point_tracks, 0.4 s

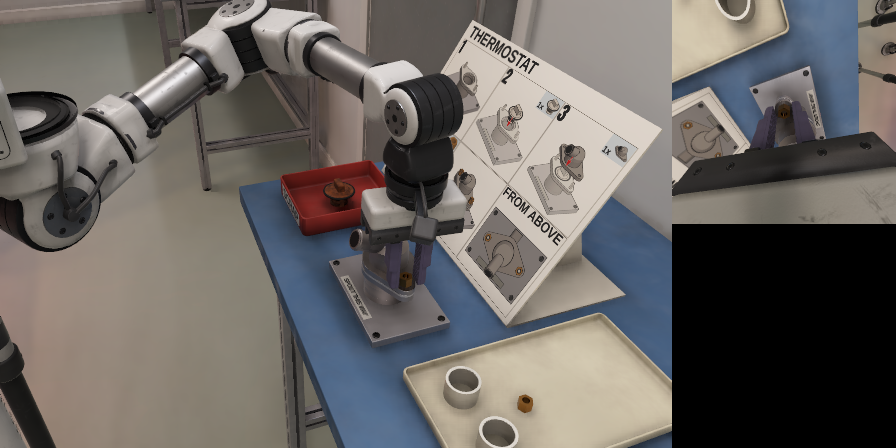R 87 63 744, -1 80 60, -97 13 -18, 23. Camera 568, 0 -81 -58
0: (413.3, 193.4, 0.673)
1: (421.7, 271.1, 0.748)
2: (388.5, 276.1, 0.740)

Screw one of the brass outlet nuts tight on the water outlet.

0: (414.1, 193.1, 0.673)
1: (412.6, 264.1, 0.759)
2: (397.1, 283.4, 0.729)
